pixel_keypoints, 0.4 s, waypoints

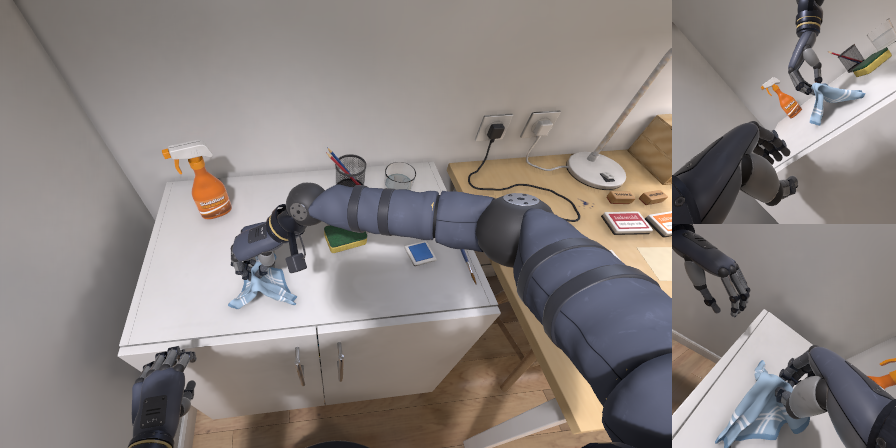R -164 103 698, -7 64 77, -100 0 -10, 0, tips 16 44 122, 21 58 125, 4 57 124, -12 54 121, -28 56 110. L -267 272 616, -9 10 99, 14 99 -9, 31, tips 15 -24 124, 21 -70 125, 4 -70 125, -13 -70 121, -28 -72 109. Camera 1445, 0 -63 -77

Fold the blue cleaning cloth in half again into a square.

R385501445399558452385559449t501510496i499491497m500497499r500500500l500499500 L326761501t500500500i500500500m500500500r500500500l500500500
